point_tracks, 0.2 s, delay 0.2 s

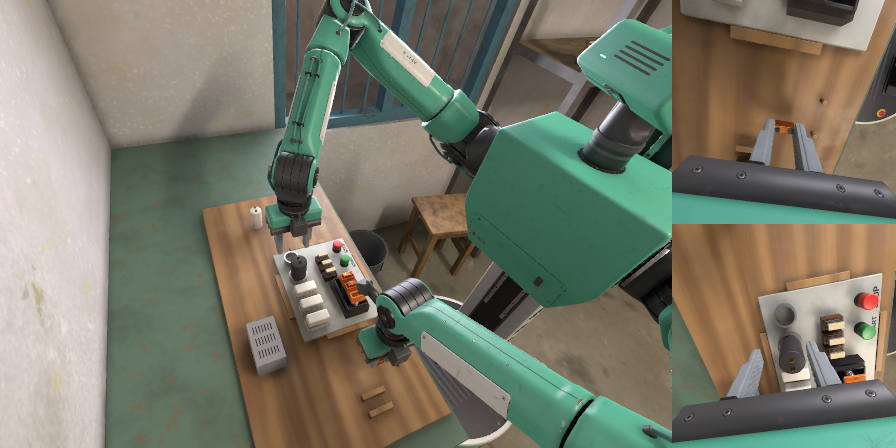R -100 48 787, -11 69 72, 91 -21 34, 53. L 89 273 689, -10 69 72, 91 -22 34, 23. Base. Camera 725, 11 -69 -71
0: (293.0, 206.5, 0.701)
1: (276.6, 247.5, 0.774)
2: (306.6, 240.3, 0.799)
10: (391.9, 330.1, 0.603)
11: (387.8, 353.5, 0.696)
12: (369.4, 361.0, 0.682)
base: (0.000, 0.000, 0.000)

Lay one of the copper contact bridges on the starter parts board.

0: (301.0, 214.8, 0.686)
1: (283.7, 256.2, 0.759)
2: (314.1, 248.5, 0.784)
10: (395.9, 341.4, 0.594)
11: (390.0, 364.2, 0.687)
12: (373.8, 371.0, 0.674)
